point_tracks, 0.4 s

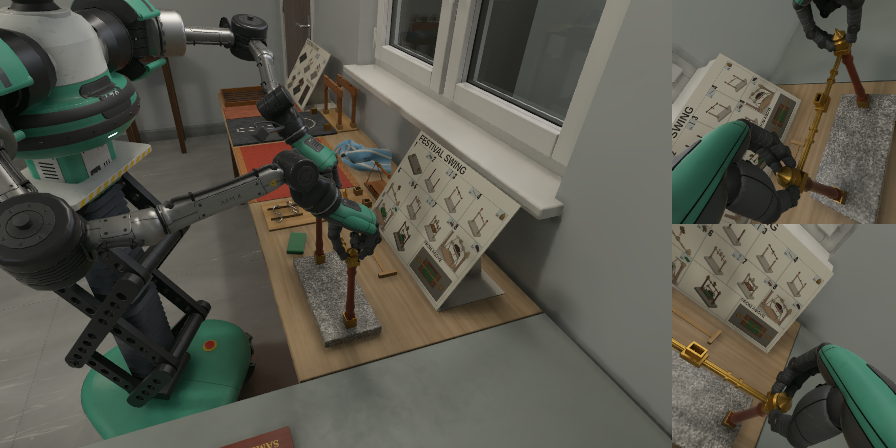R 30 53 748, -2 82 58, 95 -17 27, 16, tips 15 31 124, 24 61 125, 6 64 125, -10 40 60, -21 40 54. L -41 -67 920, -2 81 59, -93 -23 29, 16, tips 15 -31 124, 24 -63 125, 6 -62 124, -9 -40 60, -21 -39 54. Base. Camera 697, 1 -82 -58
0: (353.4, 196.7, 0.679)
1: (341.6, 253.0, 0.743)
2: (359.6, 249.4, 0.753)
3: (0.015, 0.031, 0.124)
4: (0.024, 0.061, 0.125)
5: (0.006, 0.064, 0.125)
6: (-0.010, 0.040, 0.060)
7: (-0.021, 0.040, 0.054)
10: (316.8, 146.4, 0.849)
11: (310.3, 192.5, 0.925)
12: (324.5, 195.7, 0.915)
13: (0.015, -0.031, 0.124)
14: (0.024, -0.063, 0.125)
15: (0.006, -0.062, 0.124)
16: (-0.009, -0.040, 0.060)
17: (-0.021, -0.039, 0.054)
base: (0.000, 0.000, 0.000)

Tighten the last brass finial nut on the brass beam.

0: (353.9, 196.4, 0.679)
1: (345.8, 249.4, 0.752)
2: (356.5, 252.1, 0.746)
3: (0.017, 0.045, 0.120)
4: (0.023, 0.055, 0.123)
5: (0.006, 0.057, 0.122)
6: (-0.010, 0.041, 0.057)
7: (-0.021, 0.041, 0.052)
10: (316.7, 145.7, 0.850)
11: (315.5, 191.7, 0.927)
12: (319.7, 195.9, 0.912)
13: (0.016, -0.046, 0.119)
14: (0.022, -0.053, 0.122)
15: (0.006, -0.056, 0.122)
16: (-0.010, -0.041, 0.057)
17: (-0.021, -0.040, 0.052)
